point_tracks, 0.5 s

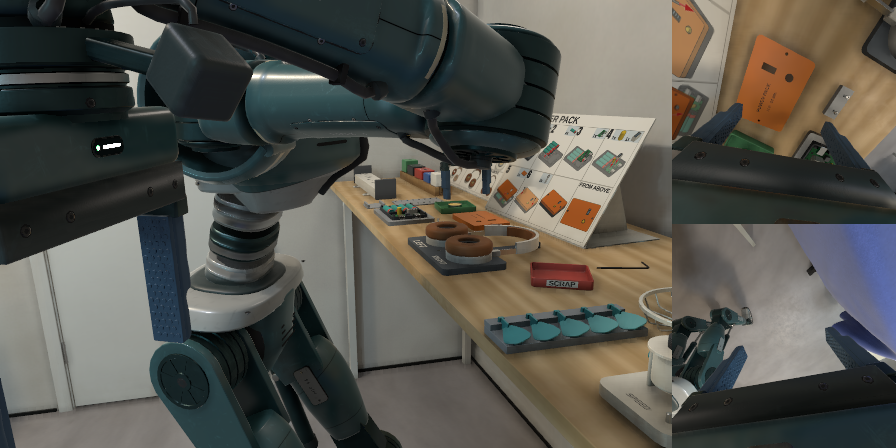R -113 70 251, 4 97 24, -28 25 -93, 110. L 338 -82 1368, 7 98 19, -92 13 -36, 110. Base. Camera 1200, -4 -97 -24
0: (53.8, 113.8, 0.222)
1: (174.1, 315.5, 0.312)
2: (-27.1, 463.0, 0.191)
10: (464.9, 144.3, 1.346)
11: (444.4, 194.0, 1.345)
12: (486.5, 188.4, 1.392)
base: (0.000, 0.000, 0.000)

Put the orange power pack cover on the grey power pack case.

0: (53.6, 113.3, 0.222)
1: (174.1, 315.2, 0.312)
2: (-27.3, 462.4, 0.191)
10: (478.0, 159.2, 1.342)
11: (453.7, 207.7, 1.359)
12: (500.5, 203.5, 1.382)
